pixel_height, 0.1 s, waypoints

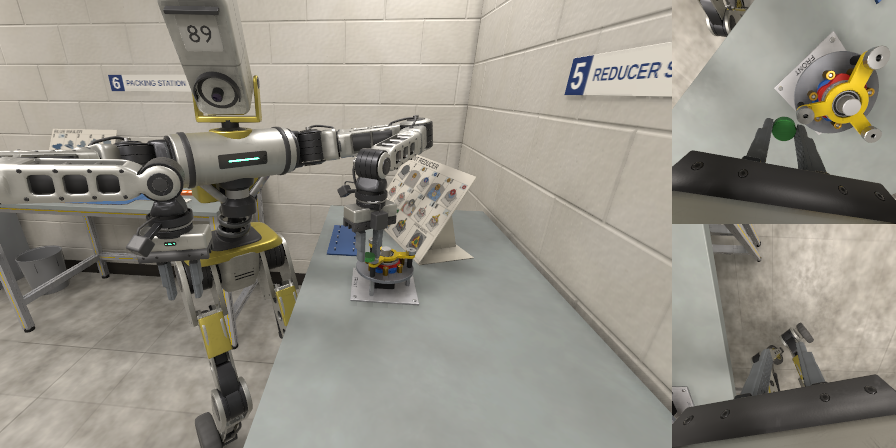R -273 338 500, 0 100 0, -99 0 -16, 34. L 77 347 666, 0 100 -1, 88 0 47, 31. Base. Camera 485, 0 38 93, 100 -1 0

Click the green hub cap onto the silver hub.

R184290147500500500500 L383238145501491500490 B500500500
